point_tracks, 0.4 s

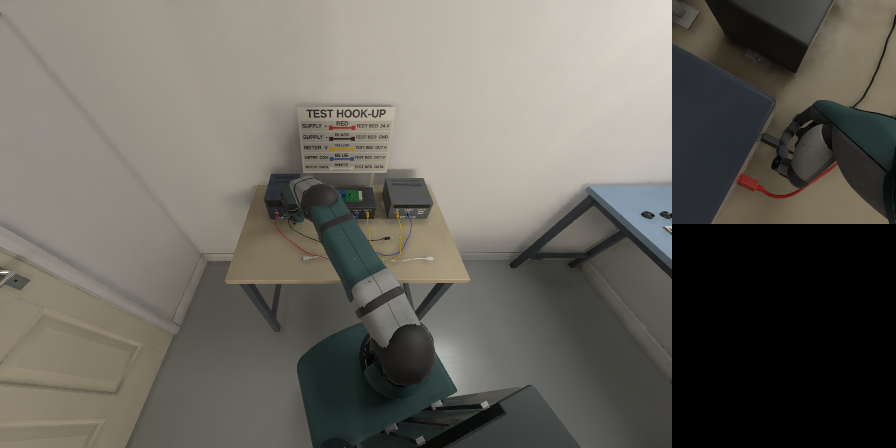R -227 -23 1069, -66 24 71, 71 50 50, 0, tips 18 38 106, 20 54 108, 7 45 64. Base. Head -20 50. Camera 840, 0 -65 -76
0: (301.4, 211.3, 0.984)
1: (285.7, 217.2, 1.064)
2: (289.1, 219.3, 1.074)
3: (0.018, 0.038, 0.106)
4: (0.020, 0.054, 0.108)
5: (0.007, 0.045, 0.064)
base: (0.000, 0.000, 0.000)
head: (-0.348, 0.866)

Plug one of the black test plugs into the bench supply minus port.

0: (301.0, 211.4, 0.983)
1: (284.2, 216.6, 1.060)
2: (290.0, 220.2, 1.077)
3: (0.018, 0.028, 0.106)
4: (0.018, 0.067, 0.108)
5: (0.007, 0.044, 0.075)
